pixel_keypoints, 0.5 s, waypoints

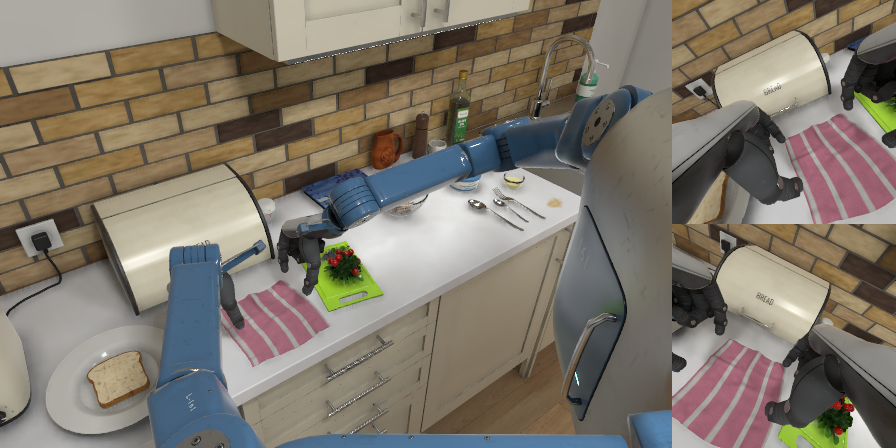R -95 122 1155, -17 88 44, -59 -45 67, 50, tips 22 17 177, 21 115 178, 9 62 105, -14 57 94, -30 56 84. L -237 185 1072, 22 72 66, 59 44 -68, 49, tips 22 -18 176, 22 -115 178, 9 -62 105, -14 -57 94, -30 -56 85. Camera 1765, -2 -82 -58

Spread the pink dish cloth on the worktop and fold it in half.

R468540520470616518453590522t500500500i500499500m500500500r500500500l500500499 L385593536411655537399630531t500500500i500500500m500500500r500500500l500500500
